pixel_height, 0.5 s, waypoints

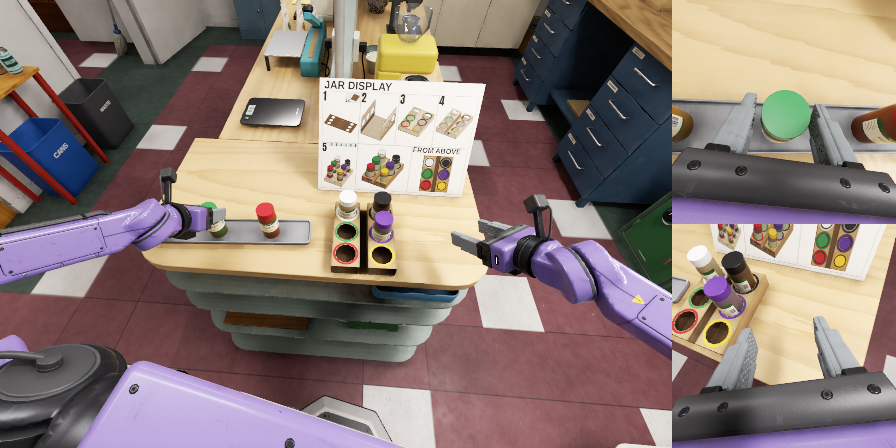R 280 507 348, -35 59 73, 90 0 43, 60. L -312 571 454, 10 71 70, 99 0 -14, 57. Base. Camera 660, 0 81 59, 100 0 0

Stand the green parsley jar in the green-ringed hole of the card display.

R470232153 L206207106500500500478 B500500500
